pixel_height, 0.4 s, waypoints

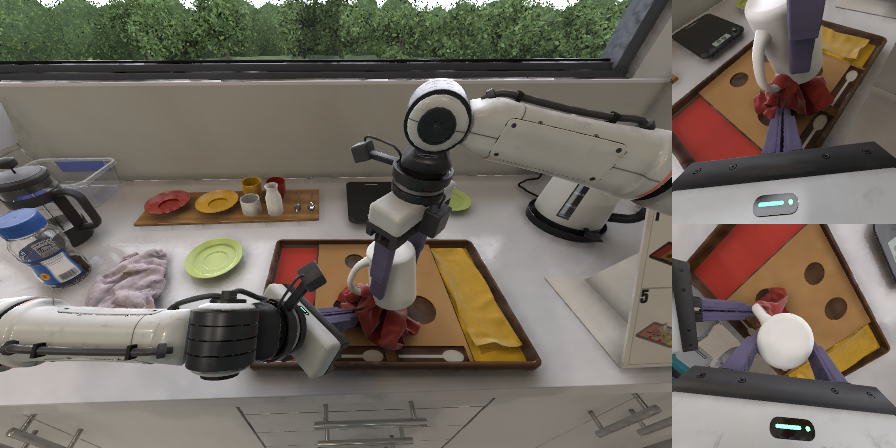R 97 343 288, -3 100 2, 72 1 69, 76. L 25 428 261, 52 69 50, 69 0 -72, 2. Base. Head -3 39. Camera 463, 0 63 78, 100 0 0

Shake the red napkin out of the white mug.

R402276117499499498491 L346319029498498501498 B500500500
